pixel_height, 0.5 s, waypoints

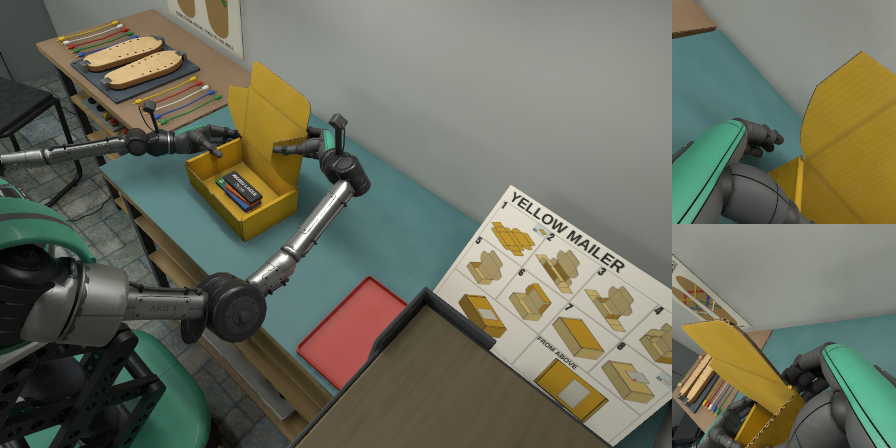R -41 638 770, -88 31 36, 43 16 89, 56, tips 14 -1 124, 21 72 126, 4 69 126, -12 70 121, -28 66 109. L -203 761 875, 94 10 -34, -32 -16 -93, 96, tips 24 11 122, 21 -106 124, 4 -106 126, -13 -106 121, -28 -105 102. Base. Camera 826, 7 76 64, 100 -10 0

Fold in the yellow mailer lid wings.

R288140187500501500490t501502501i500488499m500495499r500492500l501490500 L229147060502501500500t489498500i500500500m500500500r500500500l500500500 B500500500
